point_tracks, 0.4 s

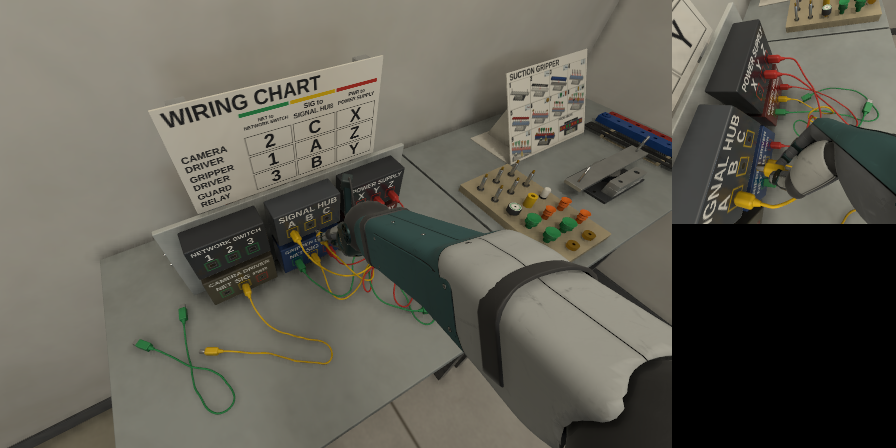R -22 34 672, -72 8 69, 68 24 69, 0, tips 16 37 124, 16 57 125, 7 45 64. Base. Head 53 49. Camera 697, 0 -66 -75
0: (369.3, 235.9, 0.590)
1: (321.2, 237.8, 0.665)
2: (327.8, 239.7, 0.679)
3: (0.016, 0.037, 0.124)
4: (0.016, 0.057, 0.125)
5: (0.007, 0.045, 0.064)
base: (0.000, 0.000, 0.000)
head: (0.918, 0.849)

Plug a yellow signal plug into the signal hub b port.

0: (361.9, 230.8, 0.607)
1: (315.8, 233.0, 0.682)
2: (322.3, 235.0, 0.696)
3: (0.020, 0.071, 0.105)
4: (0.024, 0.022, 0.104)
5: (0.007, 0.045, 0.063)
